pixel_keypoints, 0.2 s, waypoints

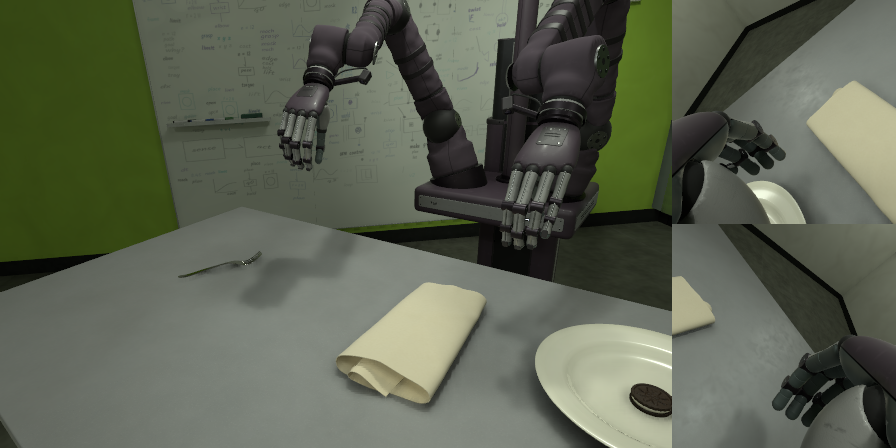R -48 -130 846, -6 94 34, -32 31 -90, 52, tips 15 9 140, 21 76 141, 4 76 141, -13 76 136, -27 78 121. L 293 -1 637, 5 93 36, 64 -31 70, 114, tips 15 24 137, 21 -109 141, 4 -109 141, -13 -110 136, -28 -111 118. Camera 432, -5 -93 -36

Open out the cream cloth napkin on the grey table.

R499341460492430452491439450t500501501i500496500m500497500r500496500l500497500 L697382500
